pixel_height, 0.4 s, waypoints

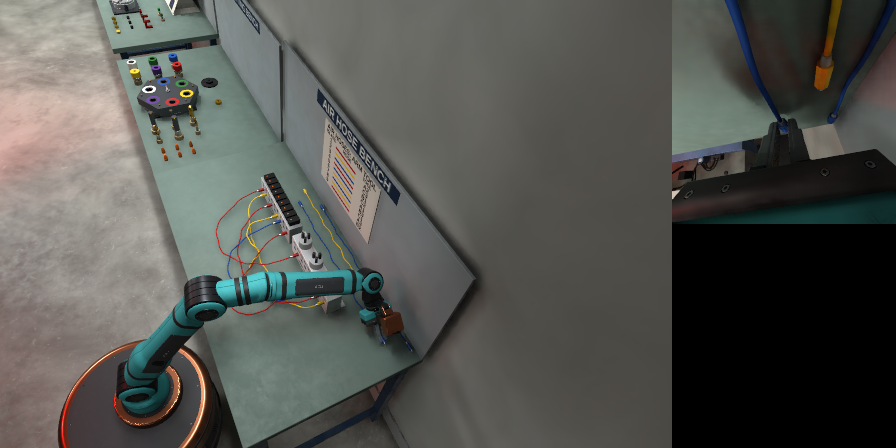R 290 1416 639, 30 75 -59, 89 0 45, 13. Base. Camera 1450, 7 77 63, 100 -9 0

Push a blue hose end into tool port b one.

R374297176500494500488 B500500500
